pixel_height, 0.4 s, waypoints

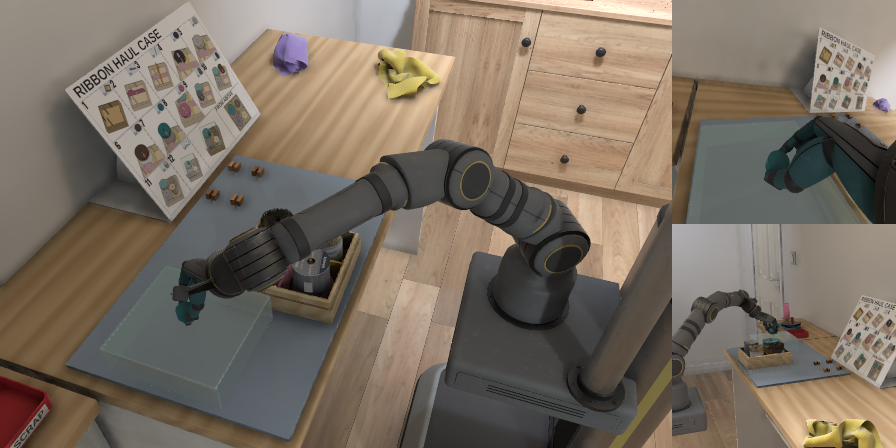R -222 657 532, -38 91 -18, -42 0 91, 13, tips 13 21 104, 12 55 105, 5 36 55. Base. Camera 749, 0 67 74, 100 0 0

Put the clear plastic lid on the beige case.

R184302106500500500487t501518495i502483494m500501498 B500500500
